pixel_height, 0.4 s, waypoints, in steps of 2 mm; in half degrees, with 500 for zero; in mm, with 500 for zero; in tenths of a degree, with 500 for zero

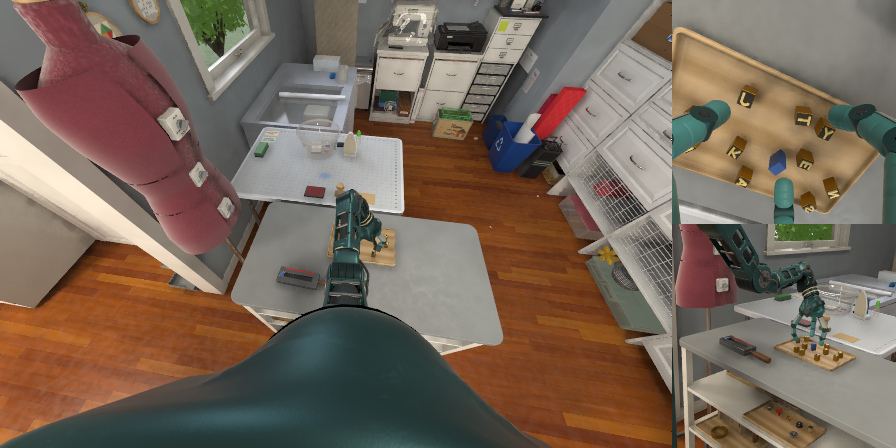R 109 759 442, 0 100 0, -97 0 24, 87, tips 0 -57 153, 43 25 153, -43 25 153. Base. Camera 1581, 0 82 58, 100 0 0

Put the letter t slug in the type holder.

R357247401501513501466t500516500i483491500m517491500 B500500500
